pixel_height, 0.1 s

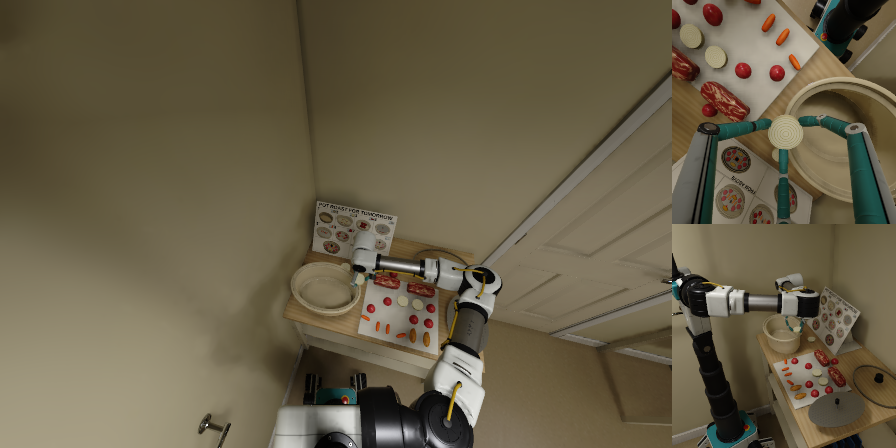R 102 1017 469, 1 100 0, -100 1 6, 47, tips 0 -27 198, 27 15 199, -27 15 199. Base. Camera 1195, 0 79 61, 100 0 0

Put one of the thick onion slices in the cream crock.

R344278159500497499485t500514496i475489493m525489493 B500500500
